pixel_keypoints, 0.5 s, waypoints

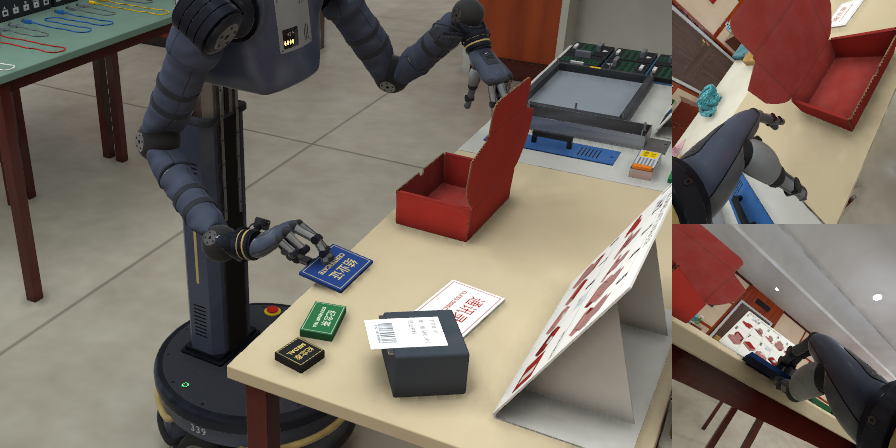R -24 68 1623, 80 57 -20, 37 -72 -59, 3, tips 15 37 123, 23 56 126, 6 56 124, -10 40 59, -21 39 54. L 332 -252 1977, -2 89 46, -50 -41 77, 96, tips 15 12 123, 24 -106 124, 6 -106 125, -10 -40 66, -21 -39 60. Base. Camera 1624, 1 -89 -46

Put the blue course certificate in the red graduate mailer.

R436485495484546494488536496t501511496i498490496m500496498r500501497l500501498 L651254500630320500662344500t500500500i500500500m500501500r500500500l500500499 B500500500
